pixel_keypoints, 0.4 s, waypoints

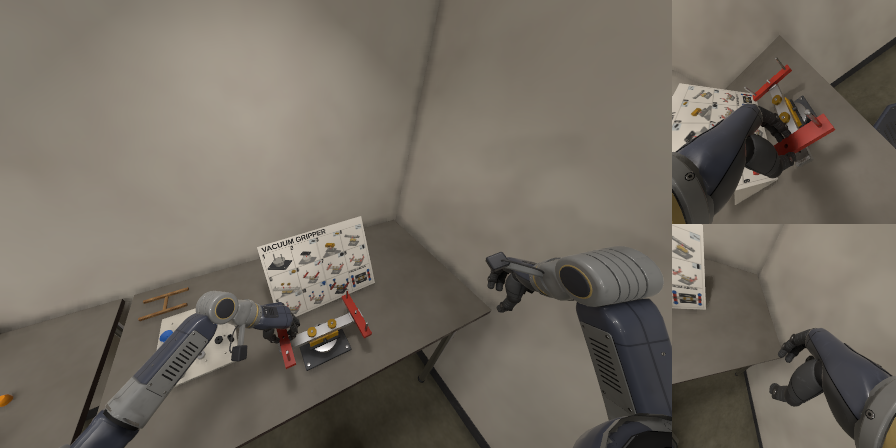R 366 161 503, 0 79 61, 33 -58 75, 44, tips 15 18 124, 24 76 125, 6 76 125, -10 40 66, -21 39 59. L -153 327 648, 0 79 61, -92 25 -32, 22, tips 16 -29 124, 23 -66 125, 7 -66 125, -10 -43 56, -22 -42 51. Base. Camera 804, 0 -79 -61

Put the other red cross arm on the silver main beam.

R688550499664625494658587504t500500500i500500500m500501500l500500500 L440633502442670506452664498t503471488i498516494m499515494r500500500l501501501 B500500500
